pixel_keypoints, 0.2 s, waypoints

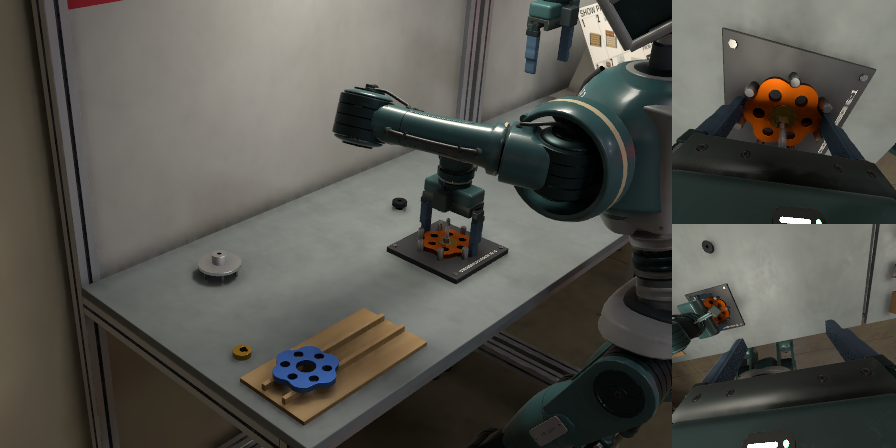R 419 -323 1690, -2 89 46, 70 -32 64, 110. L 220 30 1664, -4 89 46, 72 34 -61, 104. Base. Camera 818, 3 -89 -46

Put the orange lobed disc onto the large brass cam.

R717165500 L617438500638539499585504501 B500500500
